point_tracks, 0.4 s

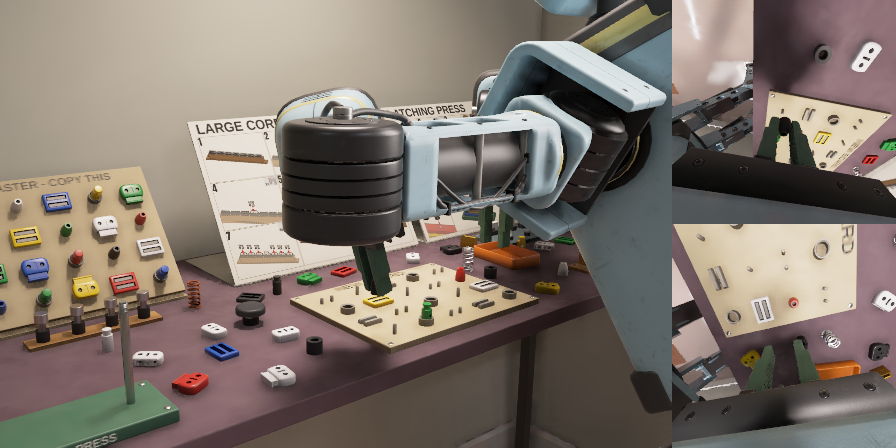R 264 23 1205, 0 97 24, -60 -19 77, 28. L 54 77 957, 24 89 39, -57 -20 80, 16. Base. Camera 397, 0 -97 -24
0: (497.4, 165.3, 1.175)
1: (505.1, 239.6, 1.186)
2: (482.8, 233.6, 1.223)
10: (355.2, 199.9, 0.910)
11: (367.8, 278.0, 0.972)
12: (384.6, 285.1, 0.943)
base: (0.000, 0.000, 0.000)

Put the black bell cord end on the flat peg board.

0: (510.3, 156.8, 1.254)
1: (517.5, 226.5, 1.265)
2: (496.2, 221.3, 1.302)
10: (381.5, 186.9, 0.995)
11: (395.0, 260.4, 1.052)
12: (406.5, 265.6, 1.027)
